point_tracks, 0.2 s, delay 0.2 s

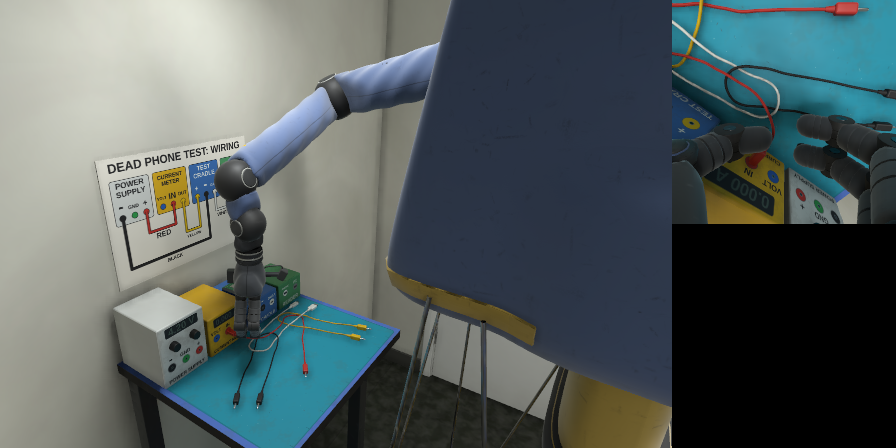R -201 246 981, -5 93 35, 6 36 -93, 20, tips 0 -22 159, 15 21 160, -15 20 160. Camera 660, 1 -93 -35
0: (249.0, 281.9, 0.938)
1: (251.3, 321.7, 1.000)
2: (249.2, 331.7, 0.962)
3: (0.000, -0.022, 0.159)
4: (0.015, 0.021, 0.160)
5: (-0.015, 0.020, 0.160)

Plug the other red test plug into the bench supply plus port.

0: (258.7, 283.9, 0.933)
1: (258.3, 324.3, 0.992)
2: (261.5, 333.9, 0.957)
3: (0.000, -0.023, 0.159)
